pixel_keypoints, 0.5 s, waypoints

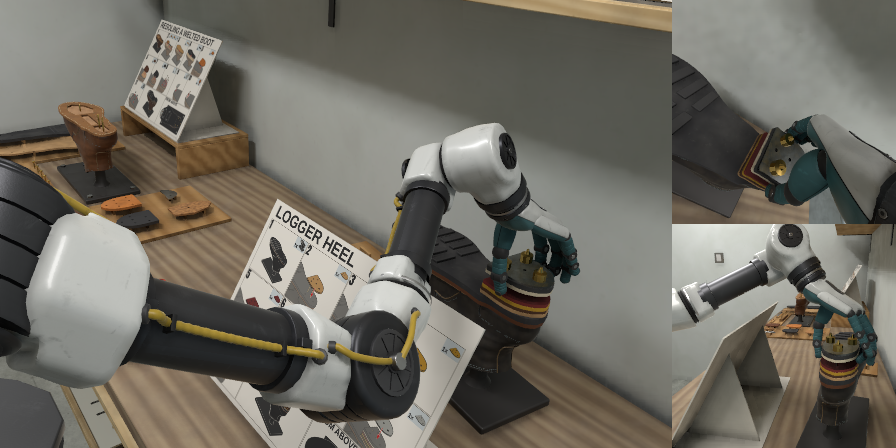R 262 77 861, 2 93 37, 88 -20 44, 61, tips 14 8 125, 21 84 126, 4 84 125, -13 102 122, -28 101 104. Base. Camera 658, 4 -90 -44

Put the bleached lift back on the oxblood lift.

R689465502664593506699576499t502514499i499497499m500498499r500484500l500485505 B500500500
